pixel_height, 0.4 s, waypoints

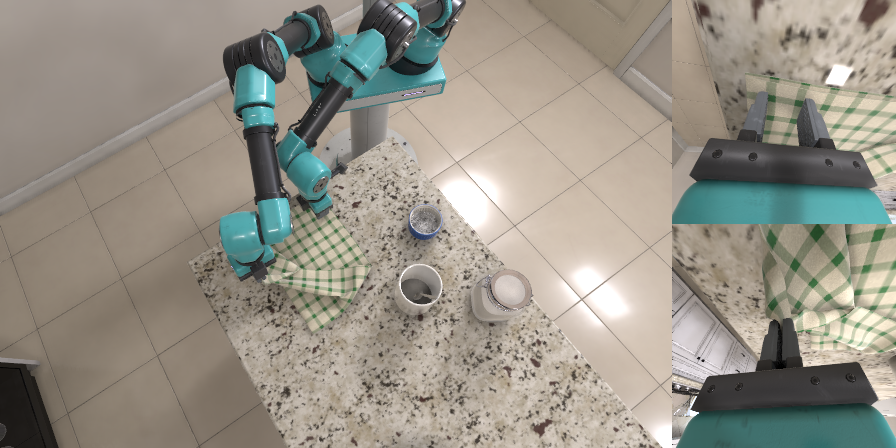R -246 975 262, -2 98 -20, 83 12 54, 3. L -109 1050 472, 0 100 0, 55 0 -84, 39. Camera 1072, -5 93 37, 100 6 0

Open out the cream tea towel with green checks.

R257272097500500500501 L317207017
